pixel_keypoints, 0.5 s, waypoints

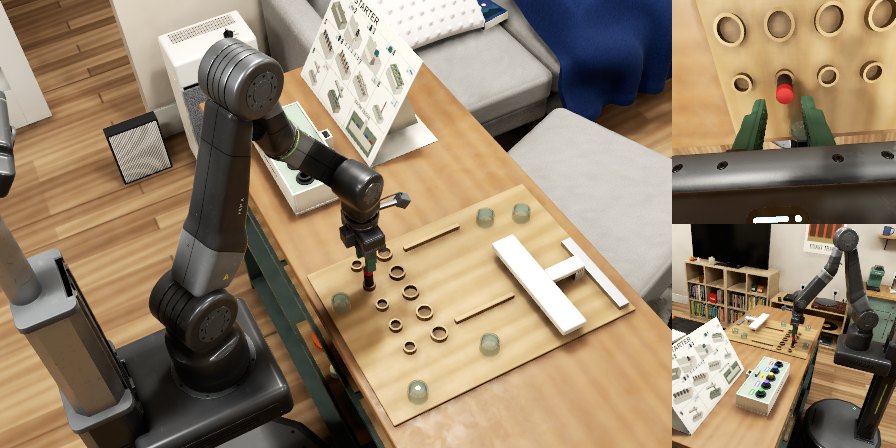R 62 74 1702, 9 66 75, 42 66 -62, 34. Base. Camera 1432, -8 -66 -75

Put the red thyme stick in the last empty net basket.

R527510515525551514537578514 B500500500
